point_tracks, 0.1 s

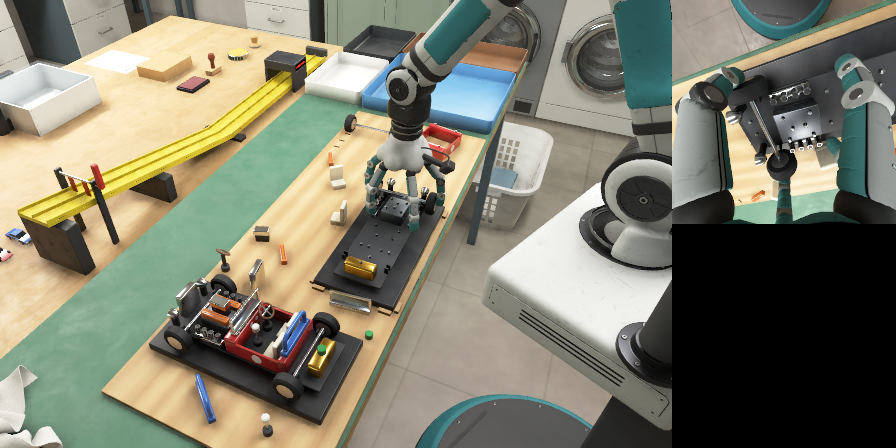R 132 -56 1068, 1 76 65, -99 -8 10, 138, tips 0 -80 148, 89 -29 145, 40 55 150, -48 68 146, -100 -32 140. Base. Camera 730, 0 -76 -65
0: (403.7, 145.9, 0.990)
1: (437.7, 198.7, 1.060)
2: (360.9, 193.1, 1.076)
3: (0.000, -0.080, 0.148)
4: (0.089, -0.029, 0.145)
5: (0.040, 0.055, 0.150)
6: (-0.048, 0.068, 0.146)
7: (-0.100, -0.032, 0.140)
base: (0.000, 0.000, 0.000)

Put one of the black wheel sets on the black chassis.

0: (403.9, 147.3, 0.992)
1: (434.2, 199.8, 1.063)
2: (364.7, 194.6, 1.077)
3: (0.000, -0.068, 0.149)
4: (0.090, -0.029, 0.145)
6: (-0.041, 0.051, 0.149)
